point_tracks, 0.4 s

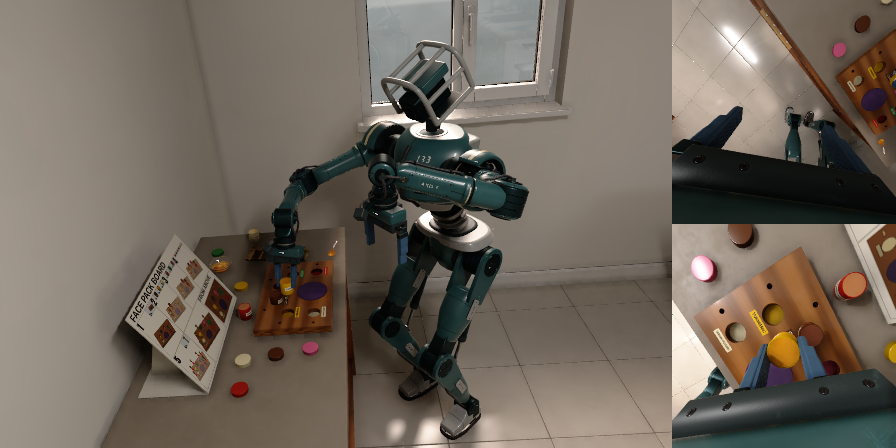R -155 185 1617, 1 97 25, -95 -7 30, 38. L 122 61 1268, 9 88 47, -57 -35 75, 110. Base. Camera 1017, -9 -88 -47
0: (284.0, 245.3, 1.587)
1: (294.0, 283.0, 1.608)
2: (276.8, 281.1, 1.626)
10: (382.7, 204.1, 1.211)
11: (368.6, 238.1, 1.316)
12: (402.5, 258.4, 1.219)
base: (0.000, 0.000, 0.000)

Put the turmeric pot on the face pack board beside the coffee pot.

0: (280.4, 263.5, 1.559)
1: (293.1, 300.2, 1.585)
2: (276.2, 301.2, 1.588)
10: (382.8, 204.1, 1.210)
11: (368.7, 238.1, 1.316)
12: (402.6, 258.5, 1.219)
